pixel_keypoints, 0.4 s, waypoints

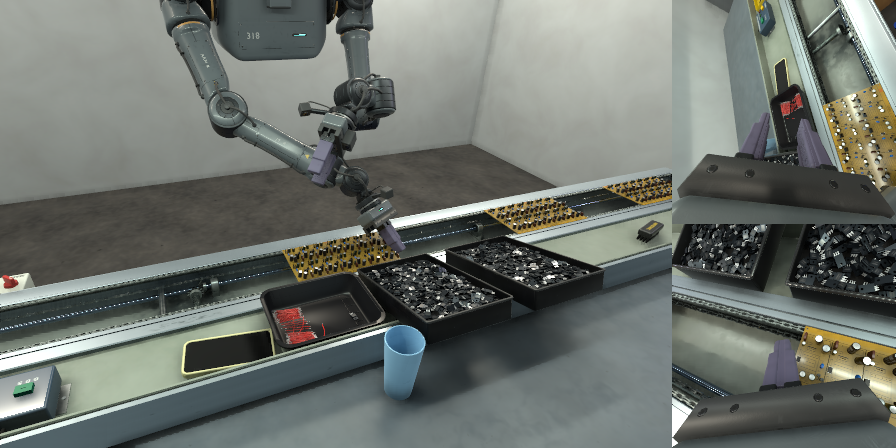R 162 61 1075, 56 83 -6, -64 38 -67, 0. L -39 -108 886, -37 89 -27, 11 34 94, 40. Base. Camera 595, 2 -86 -50

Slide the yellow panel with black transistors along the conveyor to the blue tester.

R507484475536540475530547471 L501355500 B500500500
